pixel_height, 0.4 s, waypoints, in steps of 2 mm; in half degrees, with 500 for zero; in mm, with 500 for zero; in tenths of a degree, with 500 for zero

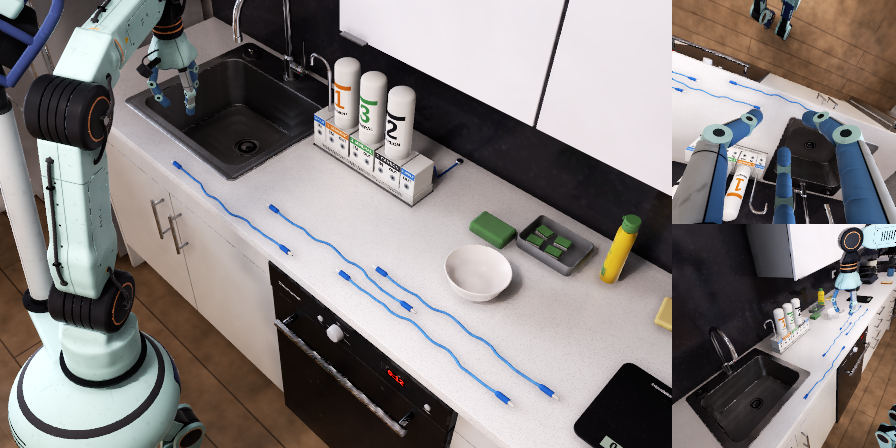R -324 786 1161, 0 100 0, -58 0 82, 54, tips 0 -37 152, 28 16 151, -30 17 151. Base. Camera 2080, 0 71 71, 100 0 0

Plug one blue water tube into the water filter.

R181097647500500500466t500512494i473484488m508496496
